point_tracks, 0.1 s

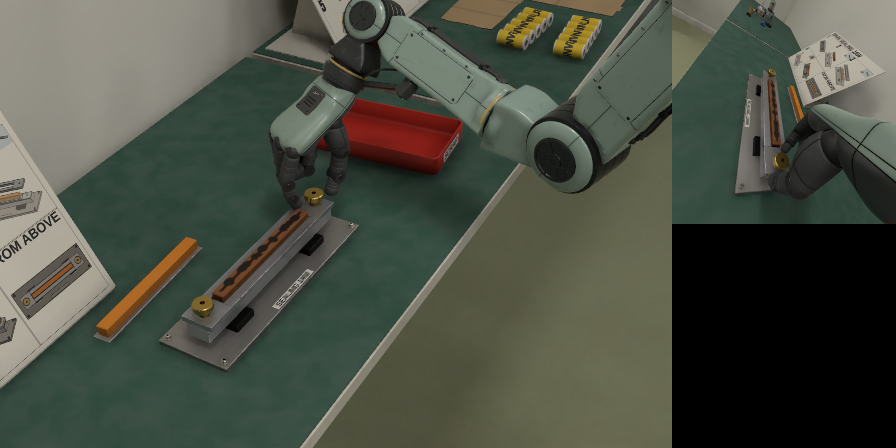R -33 -47 1403, 4 79 61, -86 34 -38, 23, tips 20 27 149, 20 85 150, 8 52 86, -13 48 78. Camera 1737, -4 -79 -61
0: (307.7, 120.7, 1.330)
1: (324.9, 186.2, 1.412)
2: (299.5, 195.7, 1.395)
3: (0.020, 0.027, 0.149)
4: (0.020, 0.085, 0.150)
5: (0.008, 0.052, 0.086)
6: (-0.013, 0.048, 0.078)

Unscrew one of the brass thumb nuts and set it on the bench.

0: (307.7, 120.8, 1.330)
1: (325.2, 186.5, 1.411)
2: (299.2, 195.7, 1.395)
3: (0.020, 0.026, 0.149)
4: (0.020, 0.086, 0.150)
5: (0.007, 0.053, 0.089)
6: (-0.013, 0.048, 0.079)
